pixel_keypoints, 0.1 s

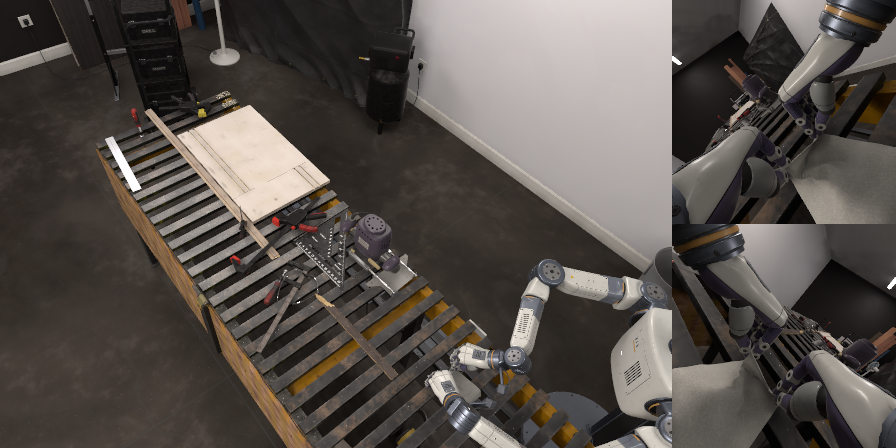R 406 487 1711, -34 51 79, -87 -48 -7, 0, tips 16 44 124, 22 51 126, 3 46 125, -13 47 122, -28 49 110. L 343 531 1672, -11 35 93, 21 92 -32, 0, tips 11 -46 122, 22 -48 125, 3 -51 128, -12 -47 122, -27 -48 110. Base. Camera 2492, 4 -63 -77

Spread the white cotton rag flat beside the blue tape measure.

R635694505618711504613707504t506540474i496474486m502488493r500501500l500500500 L611730504600738504598728504t510463476i495524487m503517490r500500500l500500500 B500500500
